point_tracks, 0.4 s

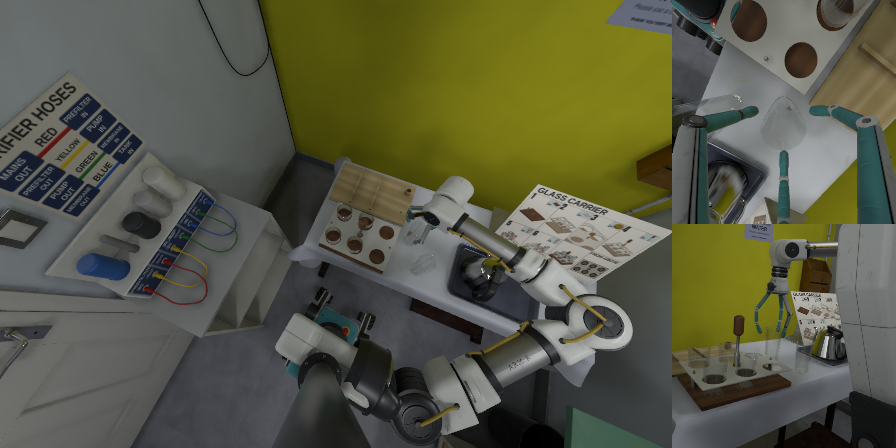R 318 23 911, 0 36 93, 35 -87 33, 88, tips 0 -50 199, 44 25 199, -43 25 200. Base. Camera 993, -1 -36 -93
0: (429.3, 217.1, 0.799)
1: (414.4, 241.7, 0.893)
2: (421.1, 216.8, 0.929)
3: (0.000, -0.050, 0.199)
4: (0.044, 0.025, 0.199)
5: (-0.043, 0.025, 0.200)
base: (0.000, 0.000, 0.000)

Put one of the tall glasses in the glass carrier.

0: (429.3, 217.1, 0.799)
1: (415.0, 239.6, 0.896)
2: (420.6, 218.7, 0.926)
3: (0.000, -0.041, 0.199)
4: (0.036, 0.021, 0.199)
5: (-0.035, 0.021, 0.200)
